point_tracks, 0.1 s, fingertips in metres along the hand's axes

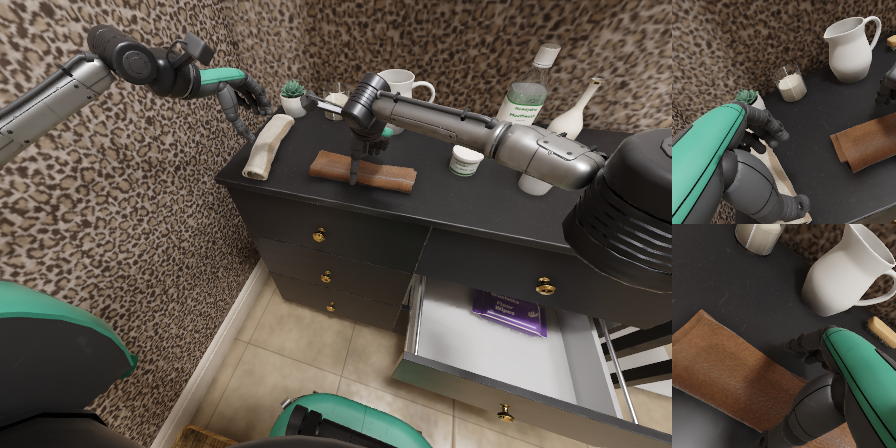R 58 -144 603, -3 62 79, 32 -74 59, 96, tips 15 -12 123, 21 106 124, 4 106 126, -13 107 122, -27 102 104. L -157 -205 514, 36 50 79, -28 86 -42, 62, tips 15 -8 125, 21 -85 126, 4 -85 125, -13 -86 121, -28 -88 109. Base. Head 18 42. Camera 1264, -5 -64 -77
0: (365.9, 113.6, 0.509)
1: (352.5, 177.7, 0.569)
2: (365.5, 148.2, 0.637)
3 thumb: (0.015, -0.012, 0.123)
4 index: (0.021, 0.106, 0.124)
5 middle: (0.004, 0.106, 0.126)
6 ring: (-0.013, 0.107, 0.122)
7 little: (-0.027, 0.102, 0.104)
10: (213.2, 61.7, 0.420)
11: (248.3, 135.8, 0.497)
12: (265.0, 107.7, 0.532)
13 thumb: (0.015, -0.008, 0.125)
14 index: (0.021, -0.085, 0.126)
15 middle: (0.004, -0.085, 0.125)
16 ring: (-0.013, -0.086, 0.121)
17 little: (-0.028, -0.088, 0.109)
base: (0.000, 0.000, 0.000)
head: (0.315, 0.732)

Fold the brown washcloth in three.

0: (365.6, 120.1, 0.519)
1: (352.4, 182.2, 0.579)
2: (365.3, 152.7, 0.648)
7 little: (-0.028, 0.104, 0.103)
10: (212.9, 61.1, 0.419)
11: (248.1, 135.4, 0.496)
12: (264.8, 107.0, 0.531)
15 middle: (0.004, -0.086, 0.125)
